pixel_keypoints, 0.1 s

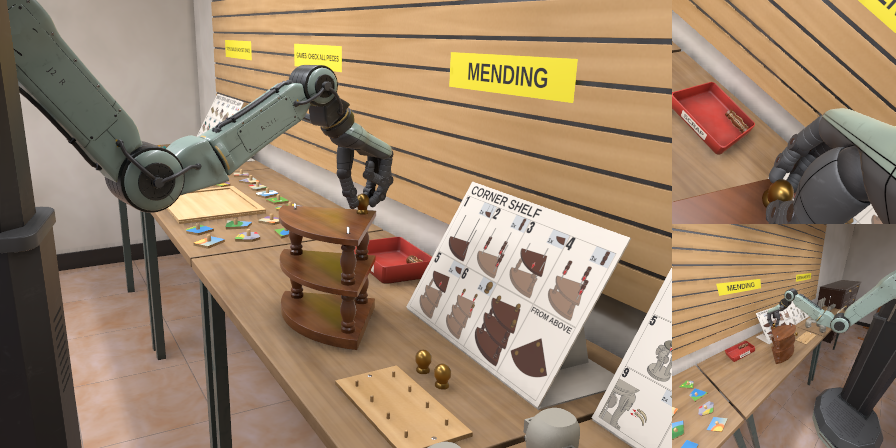R 52 -52 1311, 0 96 29, 84 -16 52, 18, tips 18 36 148, 31 73 150, 8 74 149, -13 52 68. Base. Camera 576, 0 -96 -29

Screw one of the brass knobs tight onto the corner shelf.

R525371501520460504529458497t508526491i498489496m500489495r500499500
